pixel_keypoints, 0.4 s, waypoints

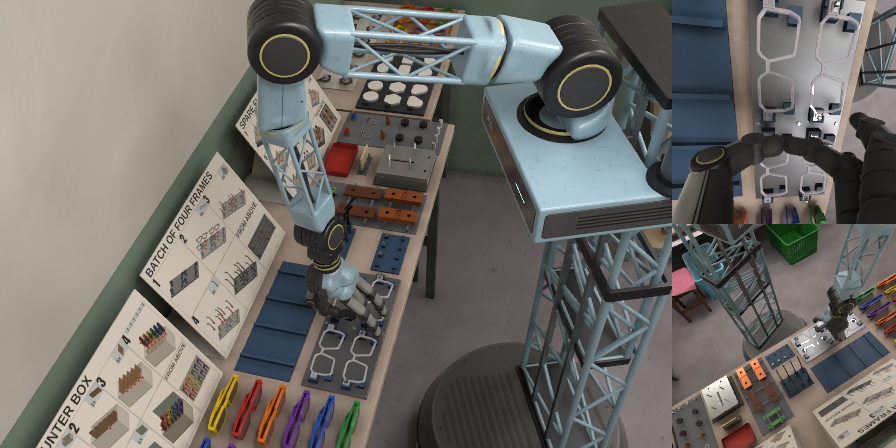R 10 212 1672, 16 71 68, 95 9 -31, 0, tips 0 -11 158, 30 94 176, 0 8 160, -30 94 176. Camera 1390, -7 -70 -71

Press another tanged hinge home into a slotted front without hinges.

R474636457479685459487687459t500503498i500500500m500496498r500501500
